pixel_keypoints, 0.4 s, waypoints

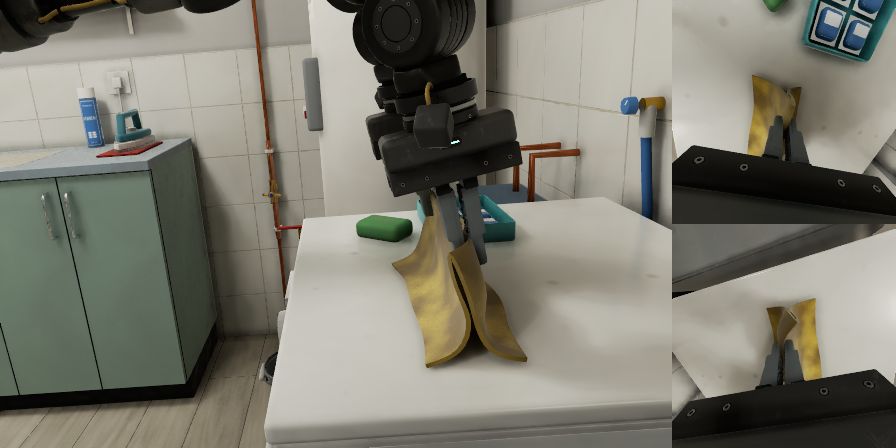R 122 25 501, 26 93 27, -97 25 7, 5. L 119 -25 664, 25 93 27, 97 -24 -6, 5. Camera 266, -7 -96 -28

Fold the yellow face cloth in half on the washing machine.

R645307484701485482680498483 L607294489651428487634438488
